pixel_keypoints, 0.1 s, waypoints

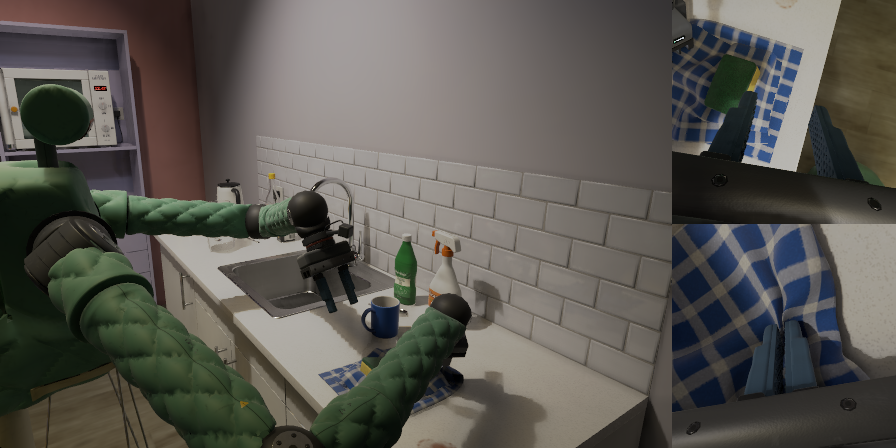R 231 337 1087, -2 72 69, 100 -2 4, 5. L 13 164 952, 36 92 -13, -80 23 -55, 44. Camera 1533, 0 -97 -26

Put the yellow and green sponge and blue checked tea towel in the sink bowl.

R604666502582708500608707502 L486536501486628488525604511
